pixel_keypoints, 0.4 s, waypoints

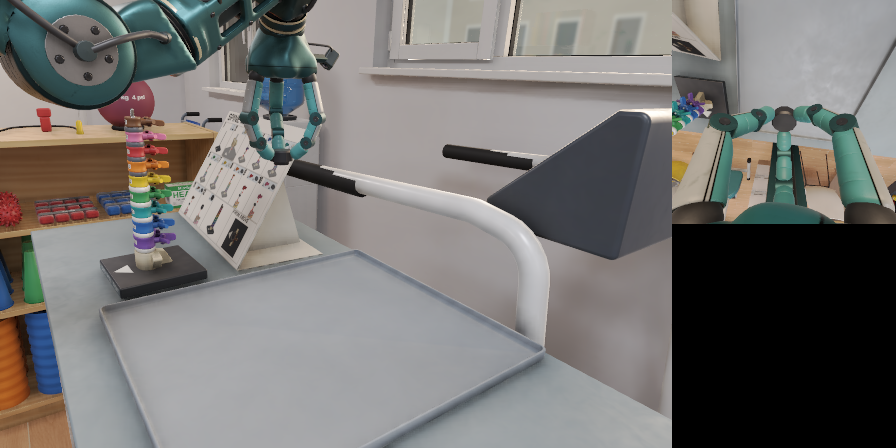R -77 -107 643, -3 95 31, 26 31 -91, 27, tips 0 -22 153, 19 11 152, -19 11 153. Base. Camera 1231, 4 -95 -31

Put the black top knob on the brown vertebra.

R397209549398339535402342559t500503499i494497498m504498498 B499500500
